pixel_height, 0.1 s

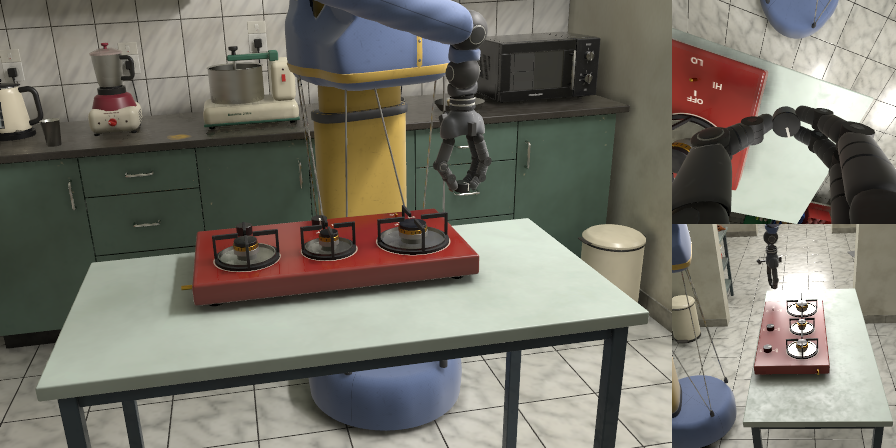R 284 492 1601, 0 100 0, 92 0 40, 25, tips 0 -24 175, 15 24 177, -15 24 178. Base. Camera 632, -2 34 94, 100 5 0

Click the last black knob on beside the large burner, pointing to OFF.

R446182140501519500485t500524490i500482494m500478492 B500500500
